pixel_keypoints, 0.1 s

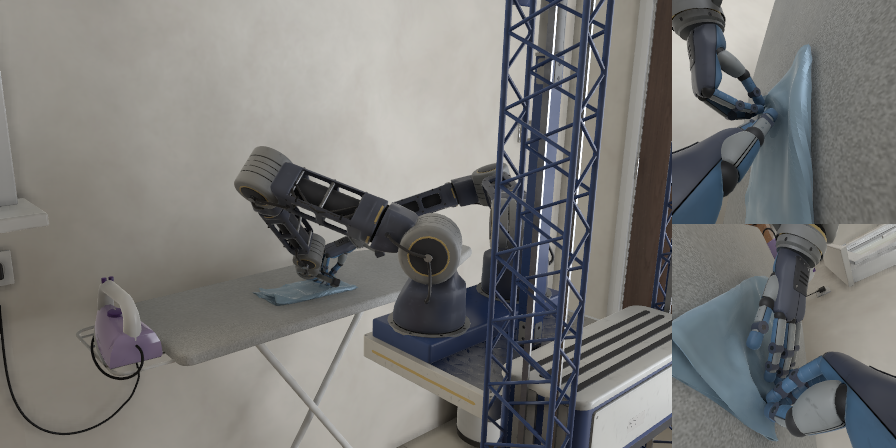R -22 142 1834, -29 87 39, -91 -12 -40, 0, tips 12 35 103, 18 44 105, 3 46 105, -11 41 102. L -76 200 1747, -24 89 40, -23 34 -91, 25, tips 47 -87 62, 22 -121 81, 4 -129 85, -15 -121 82. Camera 1498, 0 -97 -25

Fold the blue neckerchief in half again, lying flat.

R501519498493575498487575498t500502500i500499500m500500500r500500500 L481552501469613503472604498t500500500i500501501m500500500r500500500
